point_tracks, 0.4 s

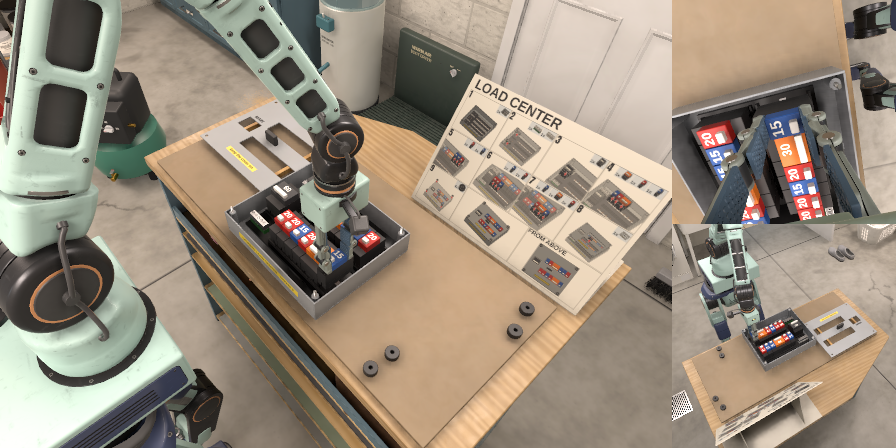R 0 56 832, 1 66 75, -75 50 -43, 37. Base. Camera 774, -1 -66 -75
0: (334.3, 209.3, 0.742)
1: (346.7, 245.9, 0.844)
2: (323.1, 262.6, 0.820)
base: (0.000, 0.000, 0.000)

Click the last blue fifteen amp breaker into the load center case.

0: (334.0, 219.0, 0.760)
1: (344.0, 255.2, 0.860)
2: (325.7, 268.4, 0.841)
